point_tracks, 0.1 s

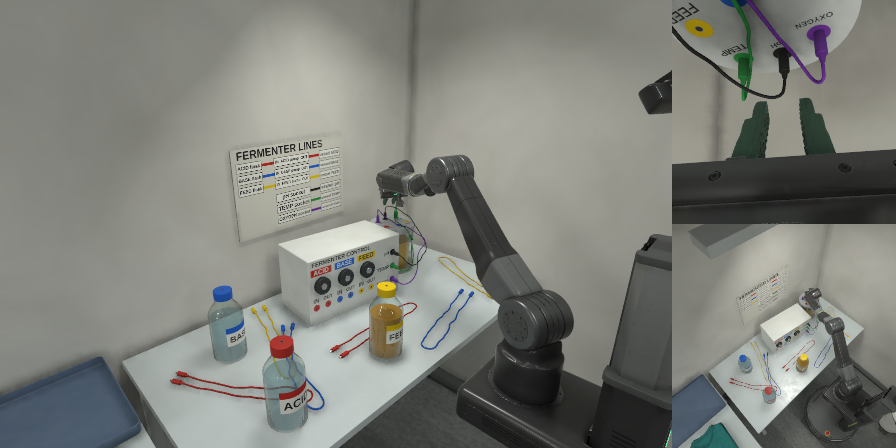R 221 -94 1685, -9 43 90, -98 9 -15, 27. Base. Camera 1537, -3 -94 -33
0: (394.6, 185.8, 1.577)
1: (393.6, 200.0, 1.688)
2: (382.6, 201.0, 1.681)
base: (0.000, 0.000, 0.000)

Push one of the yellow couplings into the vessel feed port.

0: (395.4, 182.6, 1.565)
1: (394.3, 197.2, 1.676)
2: (383.3, 198.1, 1.669)
